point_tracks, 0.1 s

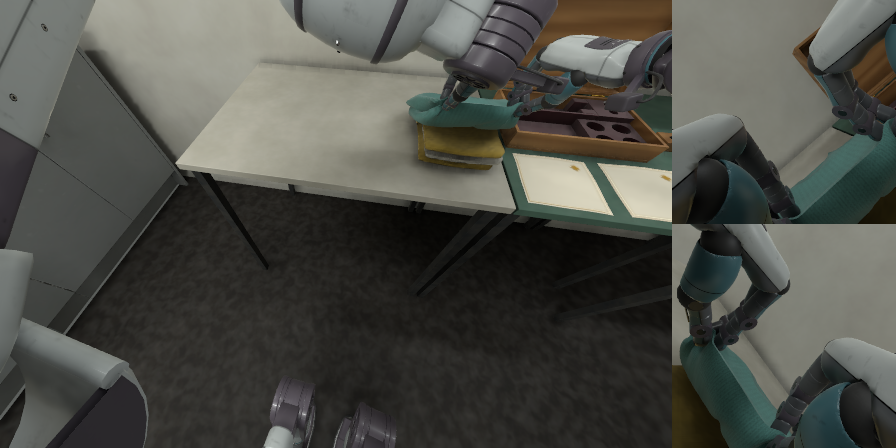R 398 -257 480, 5 15 99, -35 -92 16, 0, tips 26 48 154, 29 70 155, 7 64 154. L 255 -279 492, 6 16 98, -33 93 -13, 0, tips 20 -45 153, 29 -62 155, 7 -61 154. Base. Head 17 57. Camera 412, 0 -55 -84
0: (578.1, 52.3, 0.361)
1: (523.1, 106.8, 0.478)
2: (518.6, 99.0, 0.481)
3: (0.026, 0.048, 0.154)
4: (0.029, 0.070, 0.155)
5: (0.007, 0.064, 0.154)
10: (483.5, 44.2, 0.374)
11: (450.0, 100.0, 0.491)
12: (452.4, 92.2, 0.493)
13: (0.020, -0.045, 0.153)
14: (0.029, -0.062, 0.155)
15: (0.007, -0.061, 0.154)
base: (0.000, 0.000, 0.000)
head: (0.297, 0.992)

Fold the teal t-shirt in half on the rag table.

0: (577.8, 54.6, 0.361)
1: (523.2, 108.4, 0.478)
2: (518.6, 100.7, 0.481)
3: (0.025, 0.080, 0.139)
4: (0.029, 0.049, 0.146)
5: (0.007, 0.054, 0.149)
10: (483.0, 47.3, 0.375)
11: (449.6, 101.8, 0.492)
12: (452.1, 94.0, 0.495)
13: (0.026, -0.077, 0.140)
14: (0.028, -0.040, 0.145)
15: (0.007, -0.052, 0.149)
